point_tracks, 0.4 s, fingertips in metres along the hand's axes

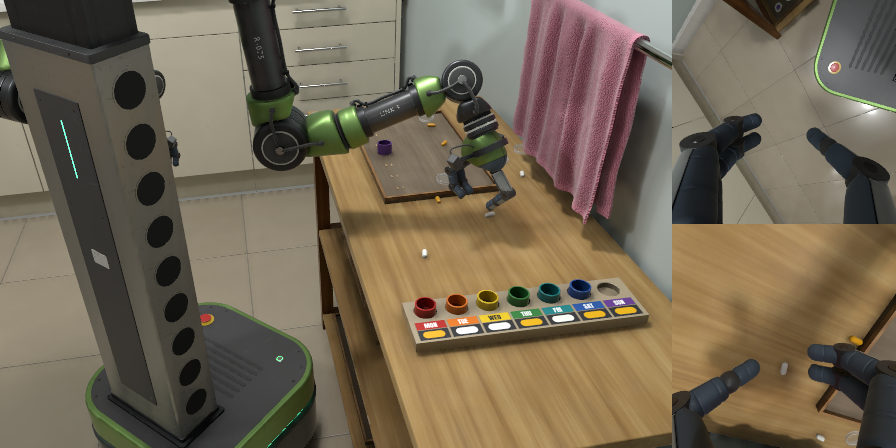R 272 -42 1259, 1 81 58, -63 -45 63, 46, tips 0 -32 130, 12 31 131, -12 31 131. L -438 -138 1660, 18 61 77, -42 76 -50, 49, tips 0 34 146, 12 -33 147, -12 -33 147. Base. Camera 1482, -3 -83 -55
0: (483.7, 146.6, 1.189)
1: (489.1, 208.8, 1.238)
2: (462.9, 194.2, 1.280)
3 thumb: (0.000, -0.032, 0.130)
4 index: (0.012, 0.031, 0.131)
5 middle: (-0.012, 0.031, 0.131)
10: (143.9, 135.2, 1.567)
11: (155.5, 178.7, 1.643)
12: (170.4, 159.2, 1.678)
13 thumb: (0.000, 0.034, 0.146)
14 index: (0.012, -0.033, 0.147)
15 middle: (-0.012, -0.033, 0.147)
base: (0.000, 0.000, 0.000)

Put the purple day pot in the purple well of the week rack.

0: (443.5, 122.4, 1.280)
1: (451.2, 180.5, 1.332)
2: (425.2, 169.0, 1.369)
4 index: (0.012, 0.031, 0.130)
5 middle: (-0.012, 0.032, 0.131)
10: (143.9, 135.3, 1.567)
11: (155.5, 178.7, 1.643)
12: (170.5, 159.1, 1.678)
base: (0.000, 0.000, 0.001)
